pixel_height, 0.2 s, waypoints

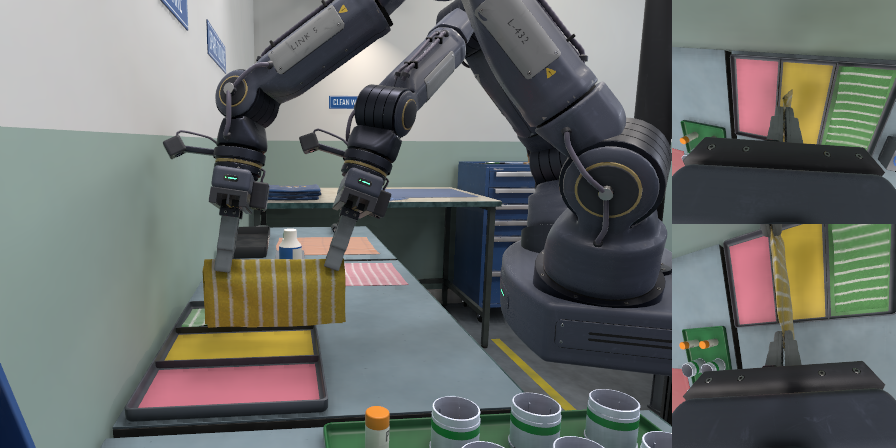R -3 160 667, -33 91 -24, -9 22 97, 2. L -149 160 650, -13 96 -24, -9 23 97, 2. Base. Camera 291, 0 16 99, 100 0 0

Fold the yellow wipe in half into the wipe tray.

R320264128496499500501 L206267129496499501501 B500500500
